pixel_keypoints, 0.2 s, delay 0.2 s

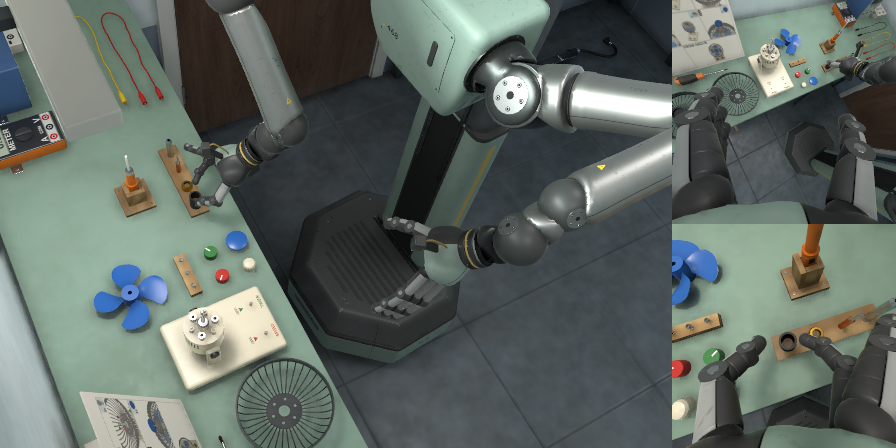R -298 -76 1610, -75 45 49, -22 -86 45, 38, tips 0 -30 145, 23 100 132, 0 25 146, -23 100 131. L 89 69 1197, -74 20 64, 5 -93 35, 126, tips 0 76 145, 23 -74 147, 0 -74 147, -23 -74 147. Base. Camera 2250, 11 -51 -86

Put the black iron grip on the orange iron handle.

R401412506365466506363437504t500502500i500503497m500502500r500501499 L615542500 B500500500
